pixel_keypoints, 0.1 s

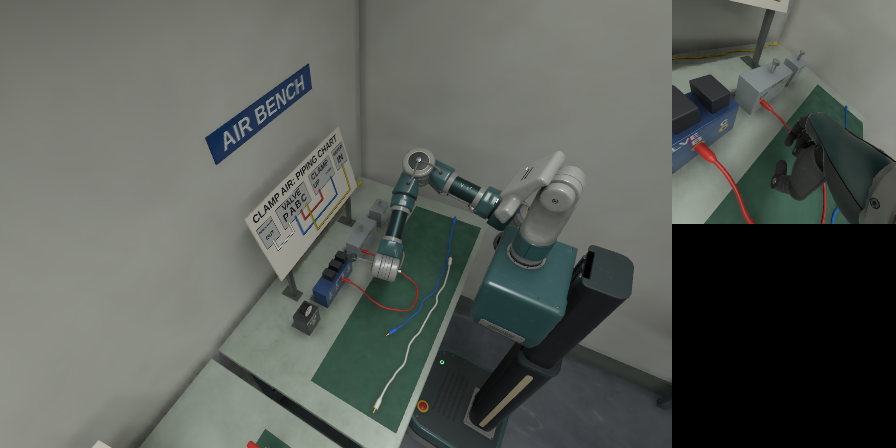R 144 170 1201, -6 64 76, 29 -72 63, 13, tips 17 27 106, 17 67 108, 6 43 73, -10 41 64, -22 40 57. Base. Camera 1081, -7 -67 -74

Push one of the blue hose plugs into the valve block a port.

R550556475544595471544579479t500500500i500500500m500500500r500499502l501499502 B500500500
